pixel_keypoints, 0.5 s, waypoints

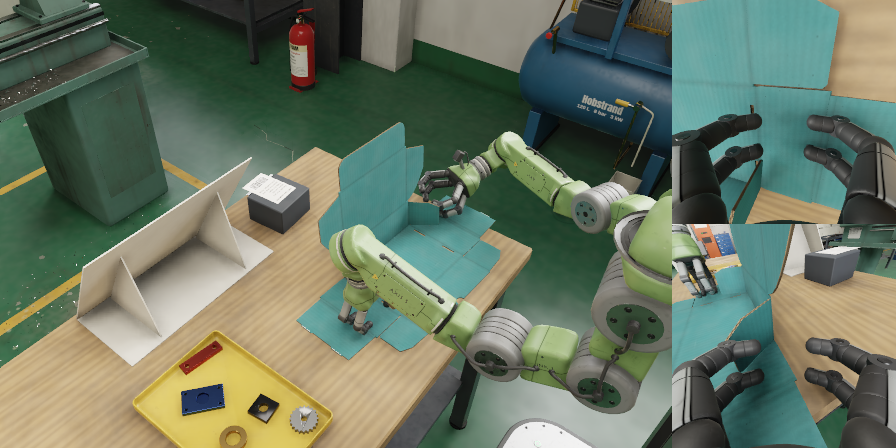R 234 -53 1516, -84 55 -4, -40 -56 73, 43, tips 18 -30 130, 18 29 131, -18 30 131, -18 -30 130. L 79 192 1288, 18 58 80, -65 68 -35, 44, tips 18 30 131, 18 -30 131, -18 -30 131, -18 30 131. Base. Camera 1018, 0 -74 -67

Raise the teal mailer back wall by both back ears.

R611450475579501472565477477t500500500m500500500r500500500 L527593502526649502545613503t500501501i500500500m500500500r500500501 B500500500
